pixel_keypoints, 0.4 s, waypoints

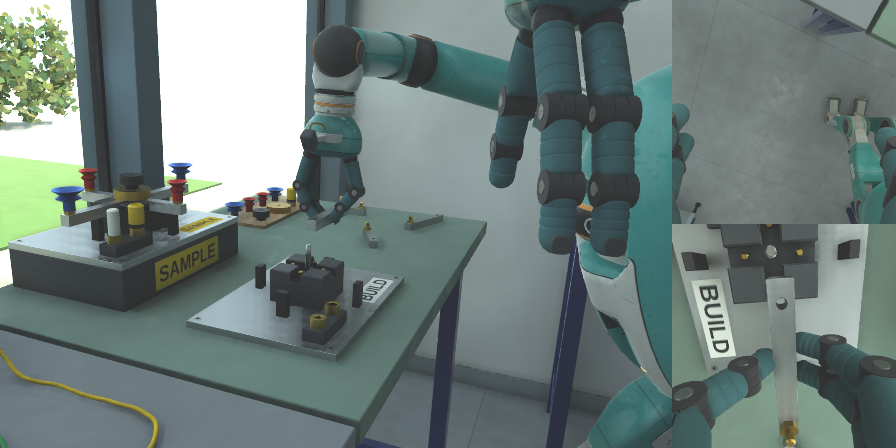R -13 -17 867, -7 96 27, -91 -17 36, 9, tips 0 -13 144, 12 13 146, -12 13 146. L 114 -20 327, -3 96 26, 3 -26 96, 126, tips 0 75 145, 12 -74 147, -12 -74 147. Base. Camera 1150, 3 -96 -26

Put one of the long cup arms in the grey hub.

R496398502496517504485513500t500529482i500474487m500474487 L726122500 B500500500
